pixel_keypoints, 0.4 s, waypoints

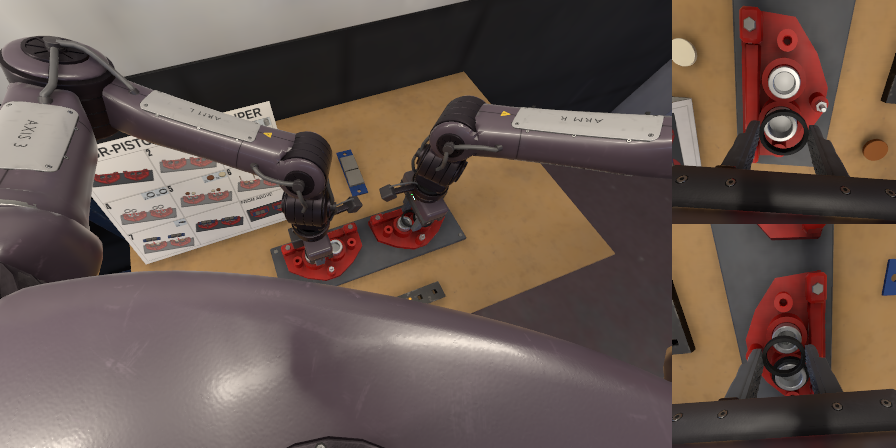R 181 -17 671, 0 42 91, -33 -85 40, 44. L -45 57 637, 0 43 90, 33 85 -40, 50. Base. Camera 697, 0 -43 -90

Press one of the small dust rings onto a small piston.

R583452526575505524564476519 L472506526481556525473521519 B500500500
